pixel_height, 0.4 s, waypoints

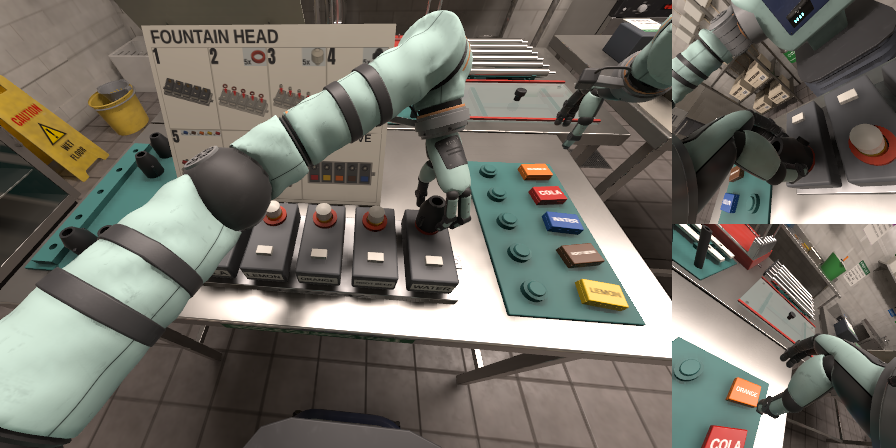R 414 289 417, 0 100 0, 35 0 94, 59, tips 13 3 105, 18 75 105, 4 75 105. L 140 311 250, 0 100 0, -40 0 92, 36, tips 16 -15 105, 17 -65 106, 2 -63 105. Base. Head 5 37. Camera 405, -2 81 59, 100 3 0

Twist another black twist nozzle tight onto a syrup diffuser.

R565129116500500500501t500500500i500500500m500500500 L428191135500499500528t497514500i500487500m501486500 B500500500
